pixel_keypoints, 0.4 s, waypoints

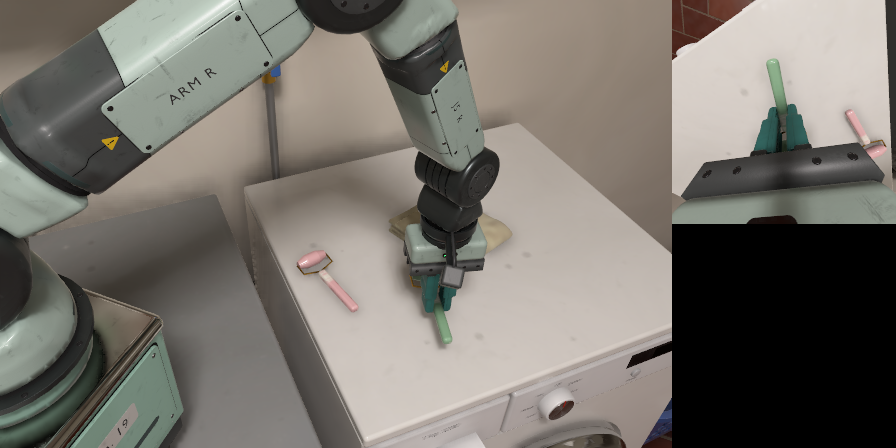R 139 103 866, 0 76 65, -99 7 -8, 13. Camera 701, 0 -76 -66

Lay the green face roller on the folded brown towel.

R610441550610542542592538550
